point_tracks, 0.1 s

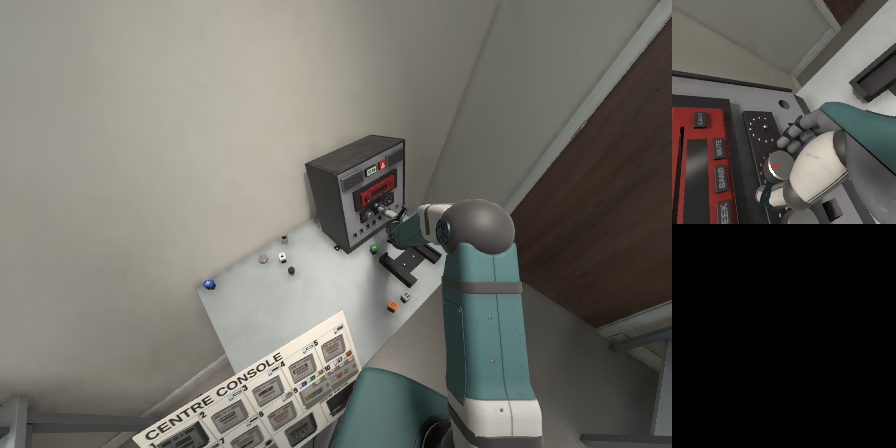R 185 -63 903, -52 -57 64, 68 19 71, 54, tips 15 13 124, 21 79 125, 4 85 126. Base. Head 27 48. Camera 789, 0 -67 -74
0: (401.8, 224.2, 0.826)
1: (375.7, 205.0, 0.877)
2: (385.5, 209.5, 0.930)
3: (0.015, 0.013, 0.124)
4: (0.021, 0.079, 0.125)
5: (0.004, 0.085, 0.126)
base: (0.000, 0.000, 0.000)
head: (0.465, 0.832)

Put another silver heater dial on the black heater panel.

0: (404.6, 225.8, 0.815)
1: (378.1, 206.2, 0.867)
2: (388.2, 210.7, 0.920)
3: (0.015, 0.014, 0.124)
5: (0.004, 0.088, 0.126)
